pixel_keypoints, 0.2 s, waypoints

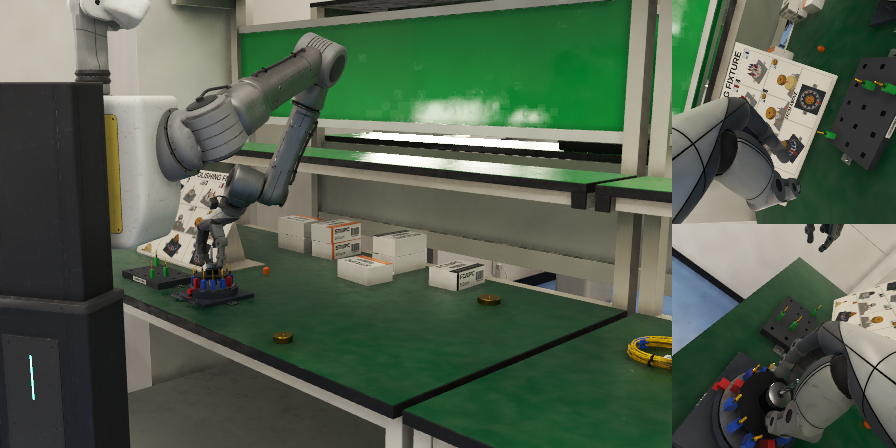R -309 93 1886, -3 99 15, -70 -12 71, 40, tips 14 22 134, 26 79 136, 7 79 135, -11 43 71. L -608 -28 2069, -13 76 64, -91 16 -37, 10, tips 15 -32 134, 17 -70 135, 7 -47 80, -11 -44 71. Base. Camera 515, 0 -98 -18

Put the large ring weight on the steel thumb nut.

R376467498384541497369535500t500500500i500500500m500500500r500501500 L275431500270484499285482501t500500500i500499500m500500499r500500499 B500500500
